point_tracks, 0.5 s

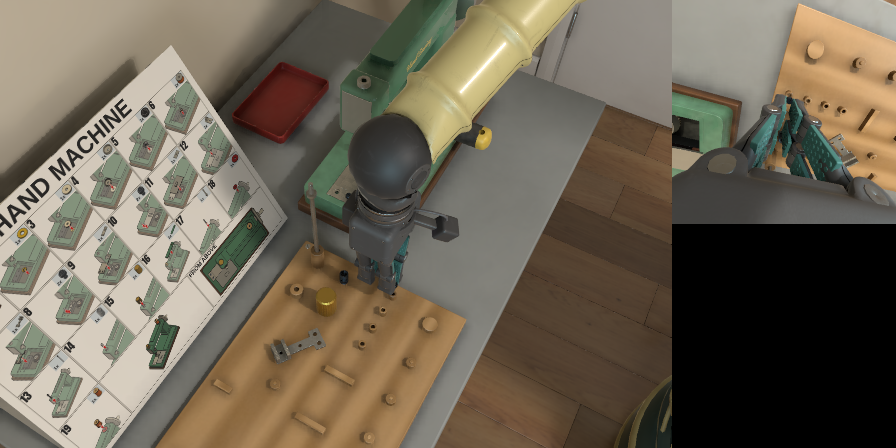R 58 63 909, 1 57 82, -51 71 -49, 8. Base. Camera 840, -1 -57 -82
0: (383.7, 217.9, 0.810)
1: (384.4, 263.3, 0.915)
2: (374.3, 279.1, 0.902)
base: (0.000, 0.000, 0.000)

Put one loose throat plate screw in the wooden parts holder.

0: (383.6, 219.7, 0.815)
1: (382.6, 267.1, 0.919)
2: (375.3, 278.5, 0.909)
